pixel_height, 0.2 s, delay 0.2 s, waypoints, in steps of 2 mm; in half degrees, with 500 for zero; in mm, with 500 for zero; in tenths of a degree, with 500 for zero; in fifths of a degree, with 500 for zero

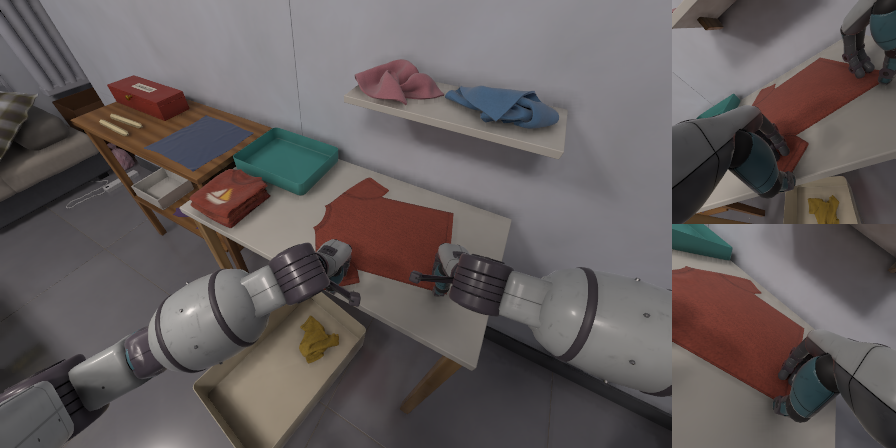R 258 619 364, 2 100 6, 32 -6 94, 29, tips 21 33 153, 30 83 155, 6 83 155. L 2 620 372, 3 100 7, -32 7 -94, 30, tips 22 -33 154, 30 -83 155, 6 -83 154. Base. Head 12 48. Camera 1382, 0 74 67, 100 0 0

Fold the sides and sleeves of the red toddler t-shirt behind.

R438281380499500499498t501501500i500499500m500500500 L336278379500500500494t500497499i500504500m500504500 B500500500 E501504
